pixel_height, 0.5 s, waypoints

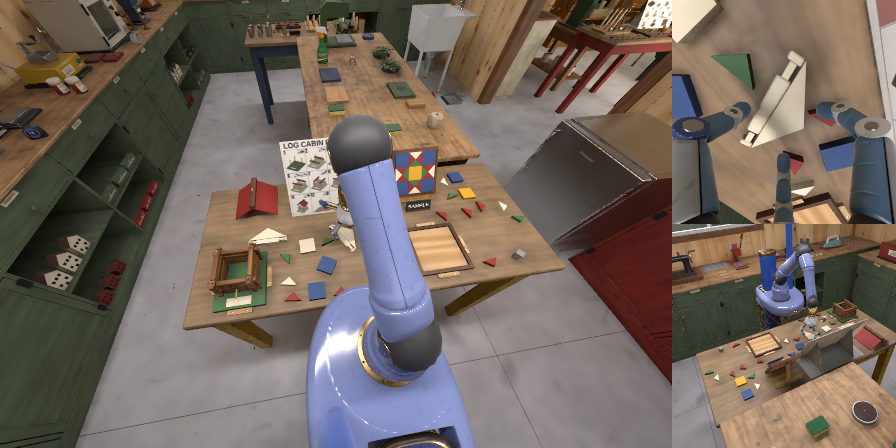R 44 724 478, 0 100 0, 77 0 64, 83, tips 0 -50 147, 43 24 146, -42 24 146. Base. Head -8 55. Camera 770, 0 82 57, 100 0 0

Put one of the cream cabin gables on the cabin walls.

R348227052497406501558t500470500i526516500m473516500 B500500500 E500500
